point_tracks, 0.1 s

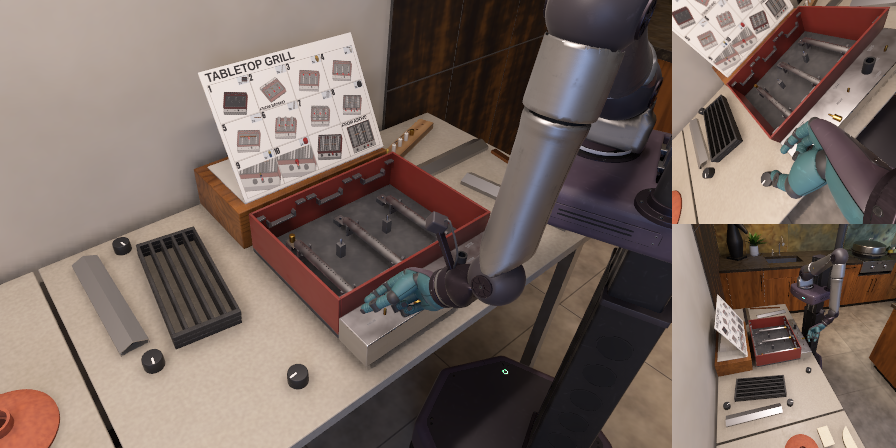R 57 132 873, -85 45 25, 18 -19 96, 16, tips 15 25 124, 15 69 125, 6 43 74, -10 40 66, -21 39 60. Base. Camera 833, 1 -77 -64
0: (433.4, 271.1, 0.843)
1: (367.7, 305.4, 0.856)
2: (370.3, 298.1, 0.891)
3: (0.015, 0.025, 0.124)
4: (0.015, 0.069, 0.125)
5: (0.006, 0.043, 0.074)
6: (-0.010, 0.040, 0.066)
7: (-0.021, 0.039, 0.060)
base: (0.000, 0.000, 0.000)

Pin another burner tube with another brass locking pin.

0: (458.0, 267.8, 0.836)
1: (389.2, 289.1, 0.879)
2: (395.5, 280.2, 0.910)
4: (0.015, 0.068, 0.125)
5: (0.006, 0.044, 0.074)
6: (-0.010, 0.041, 0.066)
7: (-0.021, 0.039, 0.059)
